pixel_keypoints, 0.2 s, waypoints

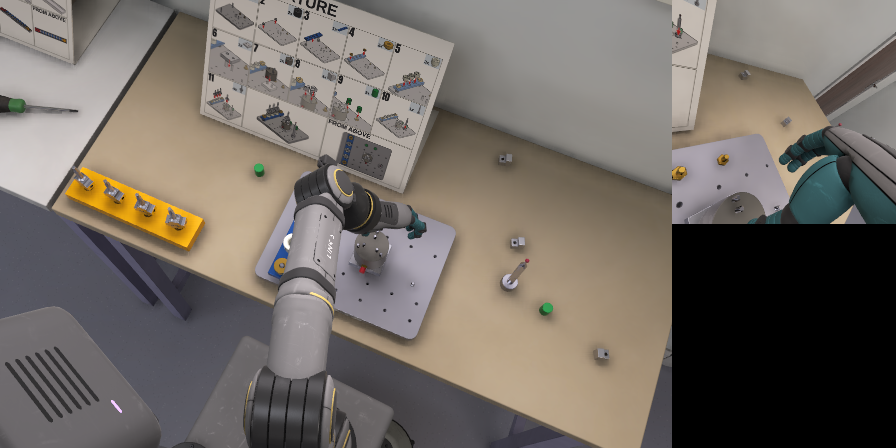R 84 11 1081, -2 37 93, 100 -5 5, 60, tips 13 3 104, 18 75 105, 4 77 105. Base. Camera 1126, 1 -38 -93

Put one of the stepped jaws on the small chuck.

R583449503553491505588498501t500514500i500488500m500488500 B500500500
